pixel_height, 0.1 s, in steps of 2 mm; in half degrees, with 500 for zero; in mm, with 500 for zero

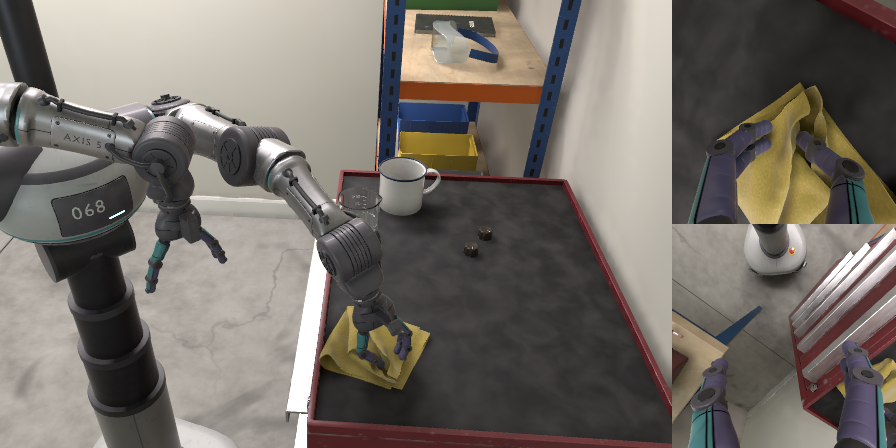R -189 483 586, 0 100 0, 76 0 65, 83, tips 0 -50 96, 8 49 97, -8 49 97. L 77 594 541, 33 93 -13, -87 25 -41, 18, tips 0 15 96, 8 -14 97, -8 -14 96. Camera 1573, 0 57 82, 100 -1 0

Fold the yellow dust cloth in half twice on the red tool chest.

L388355490500500500491t500495500i500505500m500504500
